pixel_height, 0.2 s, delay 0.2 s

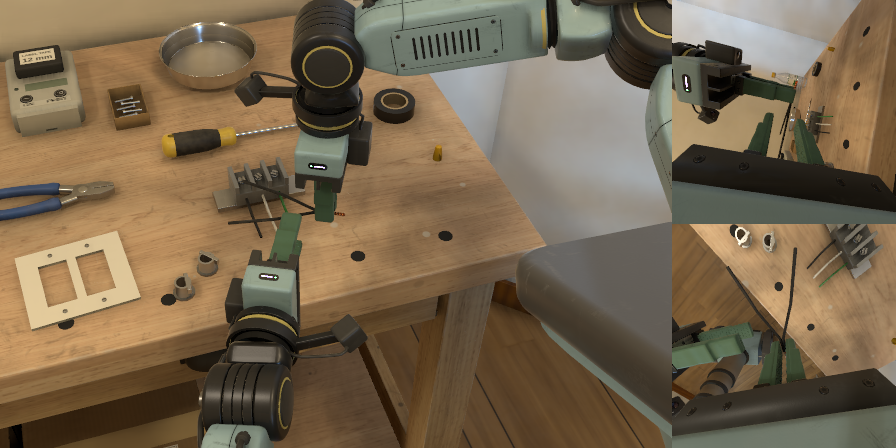R 2 673 703, 0 100 0, 15 0 99, 7. L -35 676 657, 15 -1 99, 1 100 1, 30. Camera 813, 1 71 71, 100 -2 0

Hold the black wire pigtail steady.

R325205140500500500493 L290235136499501501500
